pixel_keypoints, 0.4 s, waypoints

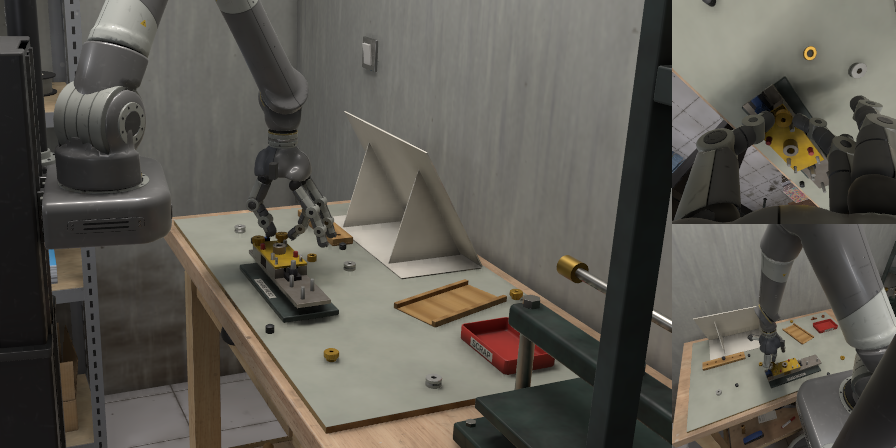R -110 9 1843, -3 95 32, 96 11 -24, 24, tips 0 -25 175, 30 95 177, 0 22 178, -30 95 176. Base. Camera 707, 3 -95 -32

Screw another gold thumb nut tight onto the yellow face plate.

R446421500434506494458504506t500500500i500508496m500501500r500508496
